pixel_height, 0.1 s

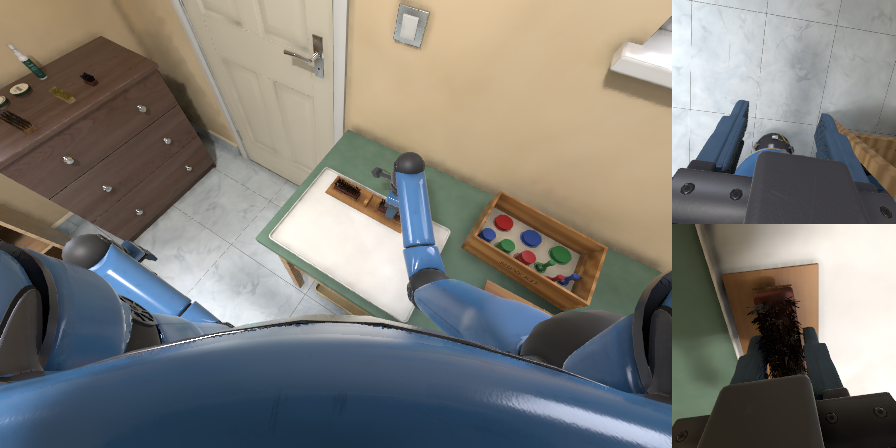R 193 760 444, 0 100 0, -47 0 -88, 37. L -550 701 222, -25 95 17, 57 0 82, 66. Base. Camera 817, 0 89 46, 100 0 0

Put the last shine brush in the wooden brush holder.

R391206057501509500464 L139267116 B500500500
